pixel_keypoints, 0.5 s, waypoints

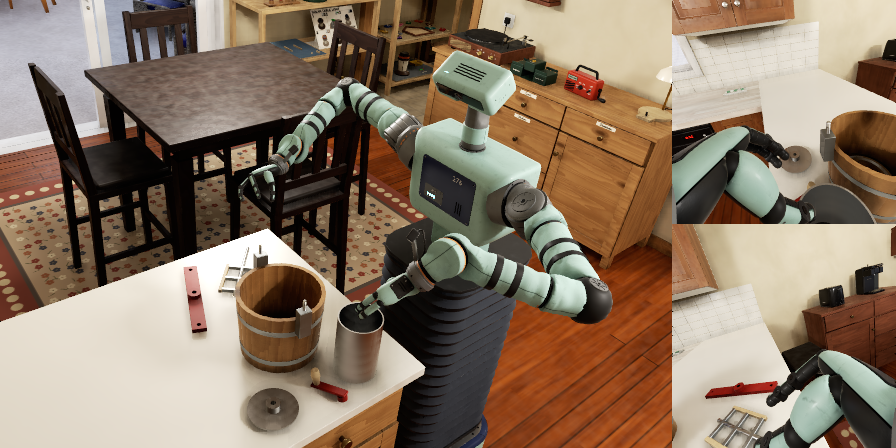R -222 -78 1761, 1 90 -44, -100 -3 -9, 47, tips 8 1 104, 19 37 104, 3 84 106. L 72 165 1286, -45 42 79, 68 -41 60, 53, tips 13 -6 104, 18 -72 105, 3 -72 105. Base. Camera 1087, 7 -83 -55

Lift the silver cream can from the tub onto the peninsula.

R424405500432459500411457500t500500500i500501500m500500500 L582580487554596485535618484t500499500i500500500m500500500 B500500500
